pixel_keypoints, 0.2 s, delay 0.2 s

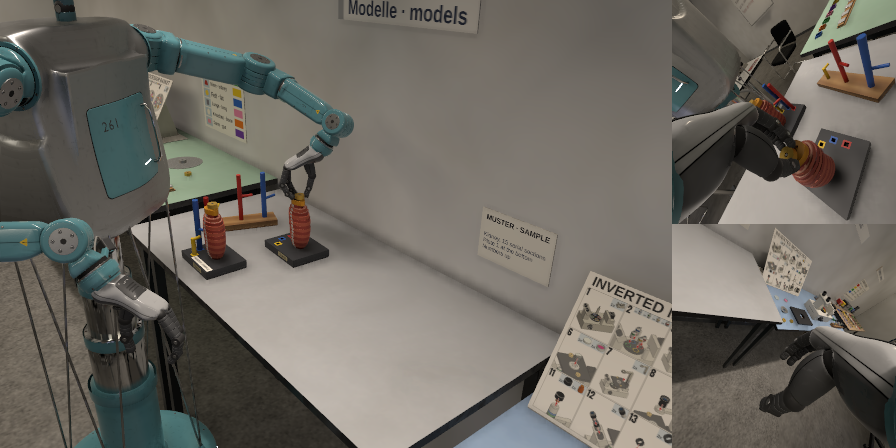R -303 206 944, 1 91 41, 97 9 -23, 65, tips 15 7 125, 21 87 126, 4 87 125. L -101 -85 1566, -1 91 41, 100 -3 8, 19, tips 14 -28 124, 24 -57 124, 5 -66 127. Base. Camera 750, 0 -91 -41

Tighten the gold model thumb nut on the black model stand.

R306591499295680499339689500t500501500i500499500m500500500 L461389498474452498450452497t501514499i497476500m499489499 B500500500
